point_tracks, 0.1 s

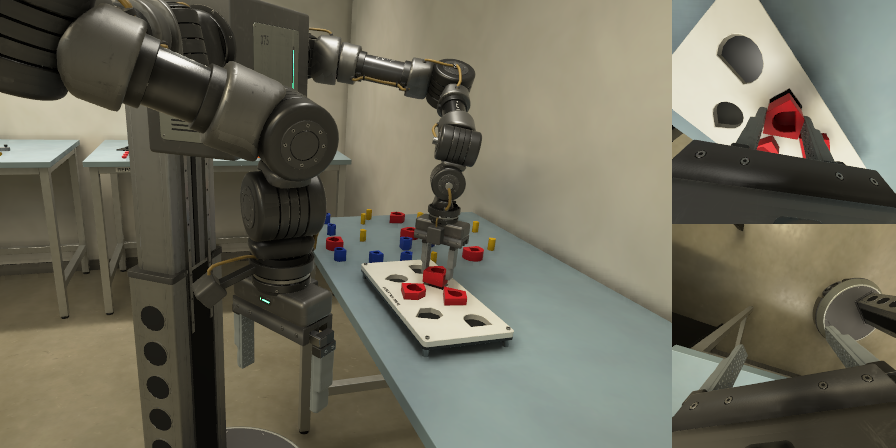R -65 177 577, -5 95 31, -77 -23 59, 110. L 230 106 1124, -4 95 31, 82 21 -53, 48. Base. Camera 1357, 4 -95 -31
0: (280.5, 281.0, 0.540)
1: (321.4, 399.8, 0.538)
2: (242.5, 353.5, 0.616)
10: (442.0, 219.4, 1.086)
11: (450.3, 273.6, 1.106)
12: (422.7, 265.8, 1.142)
base: (0.000, 0.000, 0.000)

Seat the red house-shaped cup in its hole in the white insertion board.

10: (442.0, 221.1, 1.090)
11: (449.5, 274.9, 1.111)
12: (423.5, 267.6, 1.144)
